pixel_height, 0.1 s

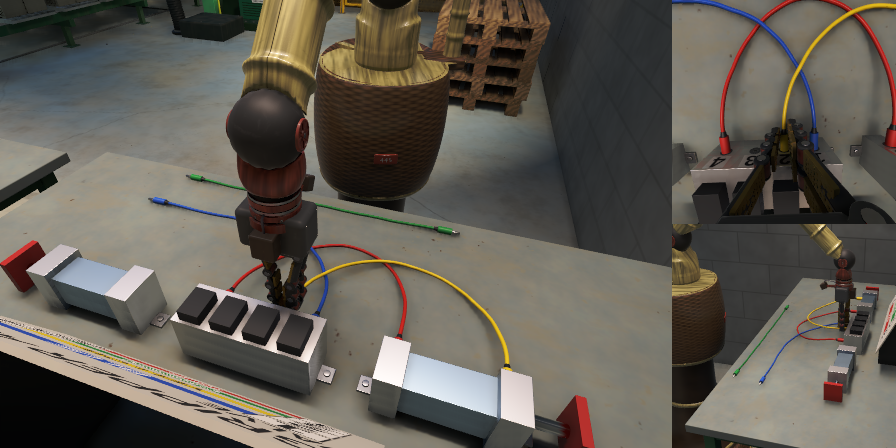R -68 464 386, 0 100 0, 95 0 -32, 12. Camera 518, 1 63 78, 100 -2 0

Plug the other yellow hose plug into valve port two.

R284301055500500500488
